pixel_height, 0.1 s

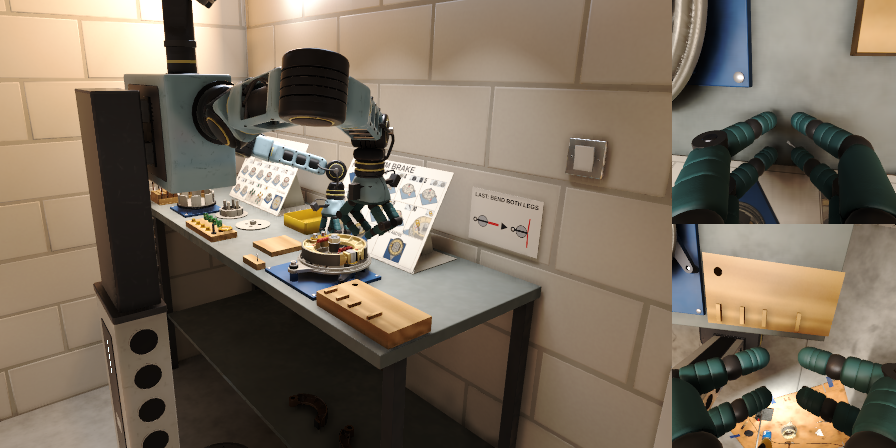R 67 326 979, 0 100 0, 70 0 -71, 20, tips 19 -18 109, 19 18 109, -19 18 108, -19 -18 109. L -4 504 1482, -2 98 -19, -61 14 78, 11, tips 18 14 131, 19 -14 131, -19 -14 131, -19 14 131. Base. Camera 527, 0 29 96, 100 0 0

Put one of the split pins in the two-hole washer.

R367238201t500500500i500500500m500500500r500500500 L332242022500500500499t500500500i500500500m500500500r500501501 B500500500
